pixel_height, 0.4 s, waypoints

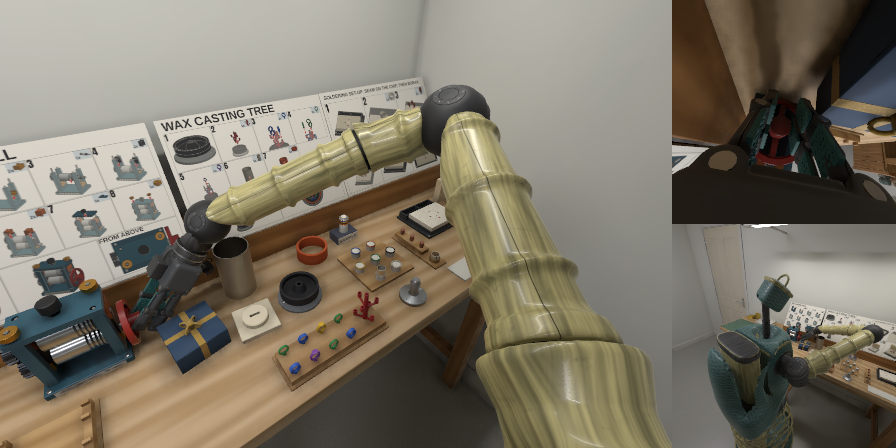R -379 519 409, -56 72 -41, 58 -1 -82, 25. Base. Head -26 35. Camera 567, 0 58 81, 100 0 0

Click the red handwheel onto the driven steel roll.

R146316048500500500486 B500500500 E500500
